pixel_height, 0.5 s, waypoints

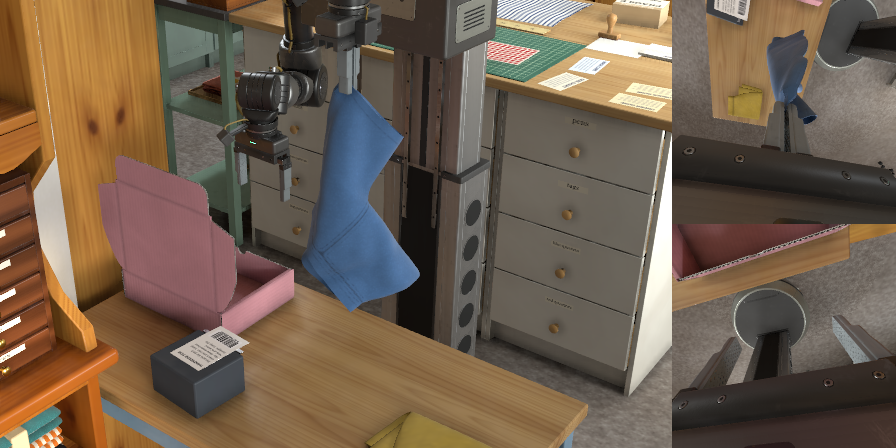R -151 942 1910, 0 100 0, -77 0 64, 110. L 18 584 1548, -1 100 0, 63 0 78, 3. Base. Camera 1109, 0 47 88, 100 0 0

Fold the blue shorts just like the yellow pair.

R262185167 L347080531500502500497
